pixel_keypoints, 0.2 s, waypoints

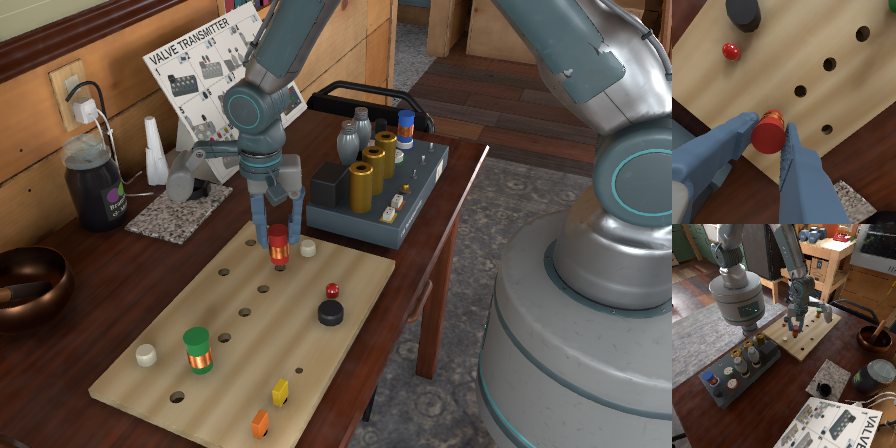R -115 23 998, 0 80 59, -99 6 -9, 32. Camera 696, 0 -80 -59

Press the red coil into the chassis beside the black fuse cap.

R427425498437515497425516500
